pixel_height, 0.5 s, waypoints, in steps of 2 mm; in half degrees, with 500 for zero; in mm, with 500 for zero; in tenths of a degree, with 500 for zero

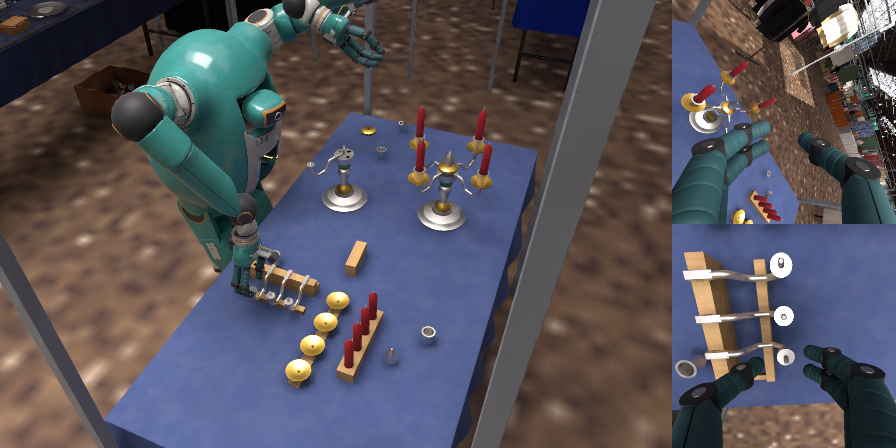R -221 1032 961, 0 100 -1, -40 -1 -92, 42, tips 0 -30 145, 12 29 146, -12 29 146. L 91 615 1335, 83 42 -35, 15 -79 -59, 30, tips 0 24 145, 12 -23 147, -12 -23 146. Base. Camera 1883, -1 66 75, 100 2 0

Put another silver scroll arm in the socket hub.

R252287416500500500501t500500500i500500500m500500500 L375054634500500500501t500500500i500500499m500500500 B500500500
